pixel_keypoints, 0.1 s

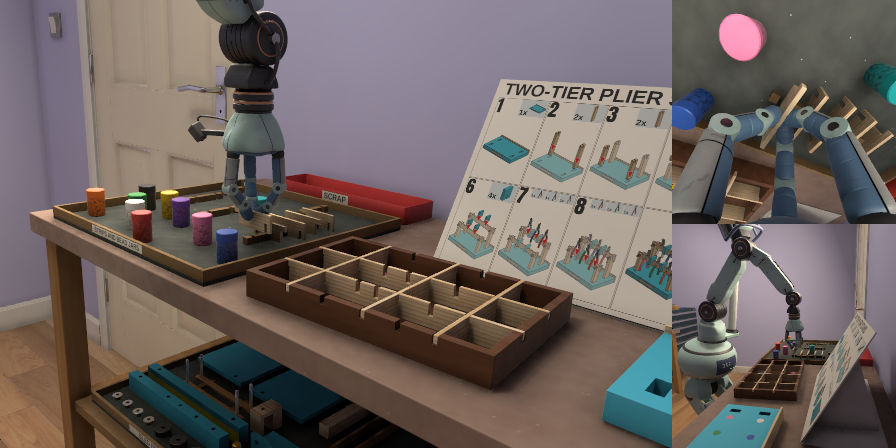R -126 -21 916, -3 96 26, 68 -17 71, 0, tips 0 -11 146, 5 4 146, -6 4 145. Base. Camera 280, 4 -96 -26

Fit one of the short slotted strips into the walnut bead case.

R424333485412456476435451493t500522486i475484478m525484479
